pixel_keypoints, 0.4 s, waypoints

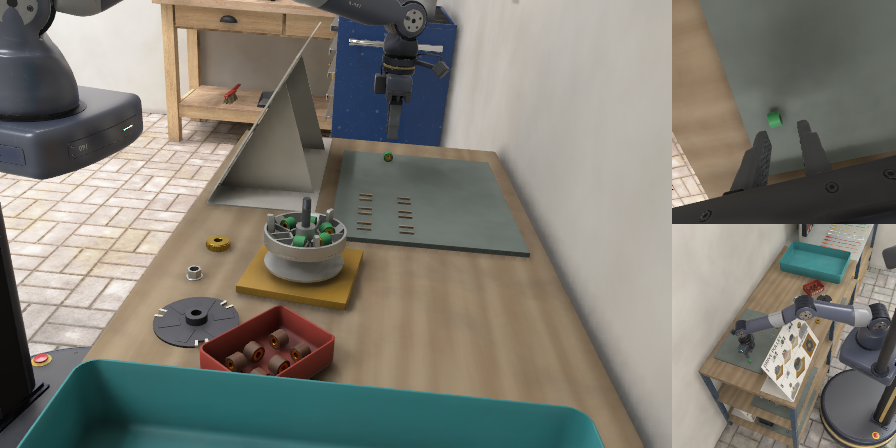R 117 -195 1249, -7 90 43, -1 43 -90, 30. Base. Camera 445, 7 -90 -44

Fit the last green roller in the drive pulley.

R560272509553352509555363510
